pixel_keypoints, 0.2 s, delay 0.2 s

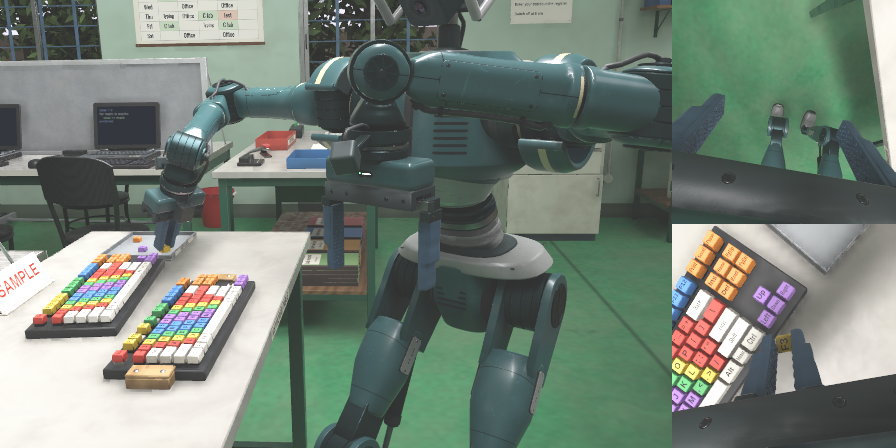R -340 36 1319, -31 81 49, 65 -19 73, 15. L 47 47 726, 2 97 25, -78 -14 61, 110. Base. Camera 1224, -2 -97 -25

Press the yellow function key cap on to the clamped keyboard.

R324473390313555407328552399 L541400500496547500593579500 B500500500
